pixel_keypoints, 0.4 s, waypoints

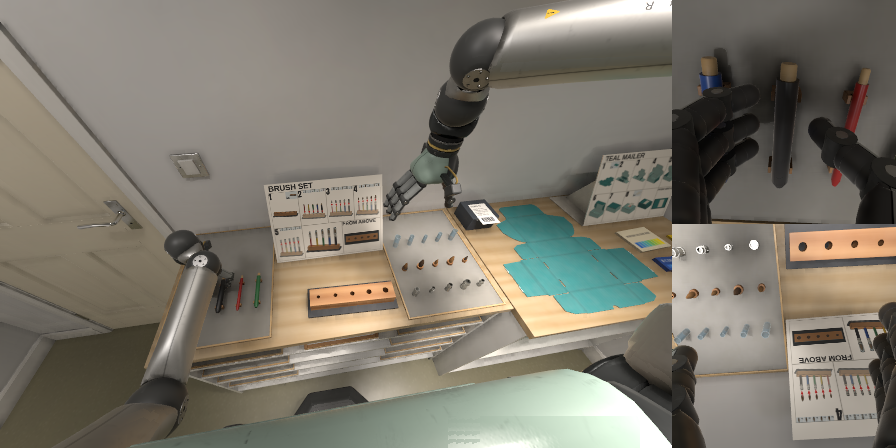R 203 -45 539, 0 67 74, -99 10 -9, 126, tips 0 -75 145, 23 74 147, 0 74 147, -23 74 147. L -394 203 753, -1 64 77, 99 -11 10, 36, tips 0 27 145, 23 -26 147, 0 -26 147, -23 -26 147. Base. Head -8 48. Camera 750, 0 -67 -75

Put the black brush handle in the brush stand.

R599406500 L370565524394590519374594517t500501500i500500500m500500500r500500500 B500500500
